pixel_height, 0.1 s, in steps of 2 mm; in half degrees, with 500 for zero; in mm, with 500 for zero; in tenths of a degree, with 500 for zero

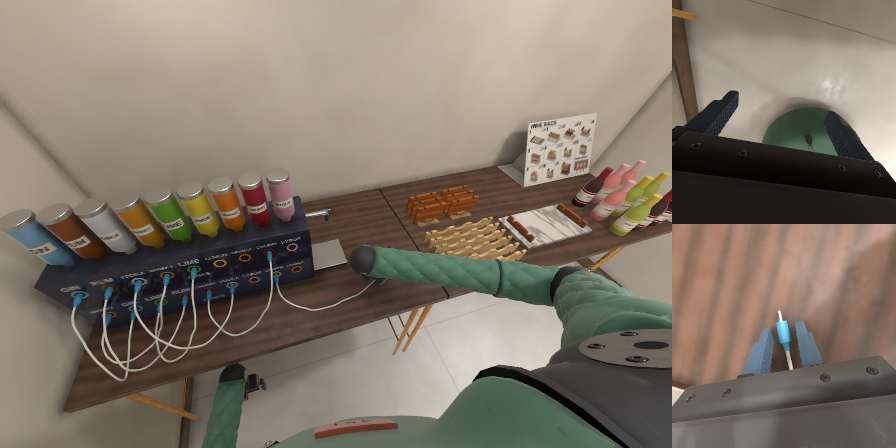R 162 793 507, 38 87 32, 65 0 -76, 30. L -342 1180 218, 0 100 0, 96 0 28, 110. Base. Camera 1609, 0 72 69, 100 0 0

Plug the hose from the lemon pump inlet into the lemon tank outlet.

R380273408500500500470 L248391215500500500500 B500500500
